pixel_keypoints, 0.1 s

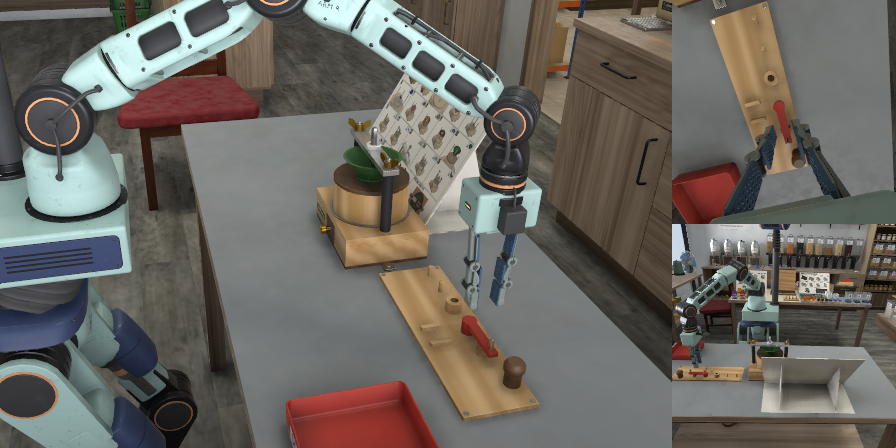R 224 102 1087, -3 87 49, 96 -11 25, 30. Base. Camera 1521, 2 -87 -49

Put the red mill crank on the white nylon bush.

R657501502632608502662601501
